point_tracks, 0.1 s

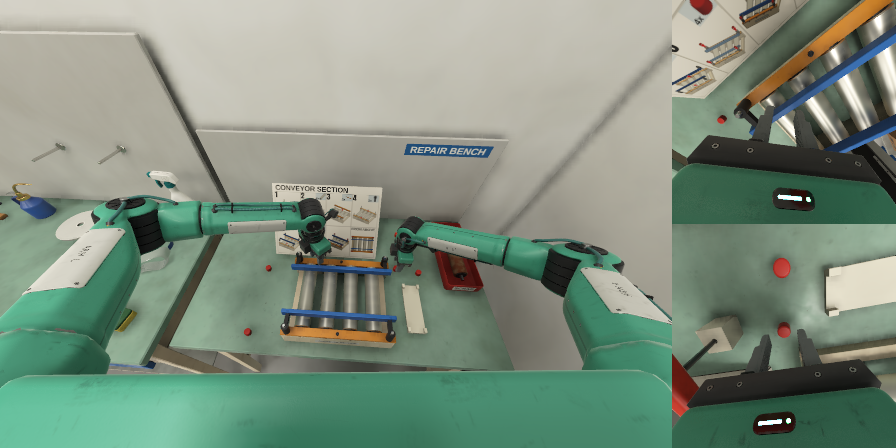R 242 156 877, 0 65 76, -7 76 -65, 39. L -65 111 756, 1 65 76, 63 59 -51, 30. Base. Camera 1674, 0 -65 -76
0: (404.1, 245.2, 0.785)
1: (396.0, 256.3, 0.896)
2: (397.7, 269.6, 0.857)
10: (312.7, 234.4, 0.664)
11: (320.3, 261.0, 0.743)
12: (311.5, 251.0, 0.769)
base: (0.000, 0.000, 0.000)

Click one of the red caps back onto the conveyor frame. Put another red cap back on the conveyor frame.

0: (404.2, 245.2, 0.785)
1: (396.1, 256.3, 0.896)
2: (397.7, 269.6, 0.857)
10: (302.7, 232.7, 0.669)
11: (312.7, 258.0, 0.752)
12: (301.3, 250.7, 0.771)
